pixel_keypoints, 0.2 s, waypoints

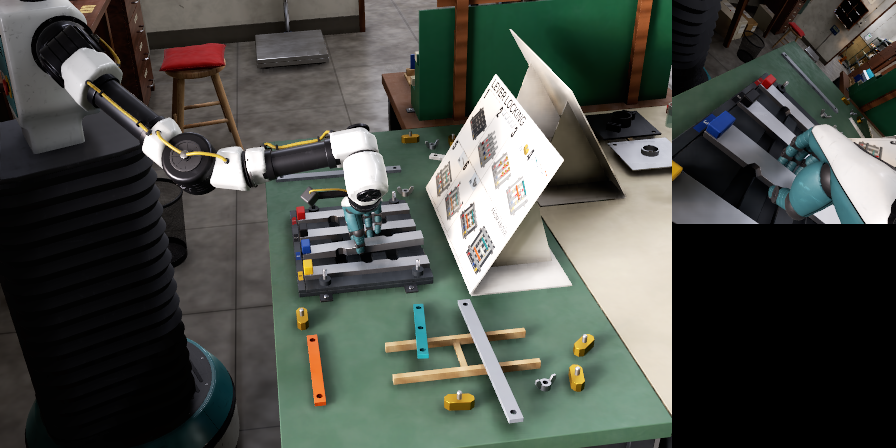R 45 37 1584, 12 85 51, -16 -49 86, 23, tips 15 27 124, 20 65 125, 4 65 126, -13 64 122, -28 61 109. Base. Camera 877, -5 -86 -51

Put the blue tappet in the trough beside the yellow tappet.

R515447501522531505520520497t501542479i500476490m501484492r500494498 B500500500
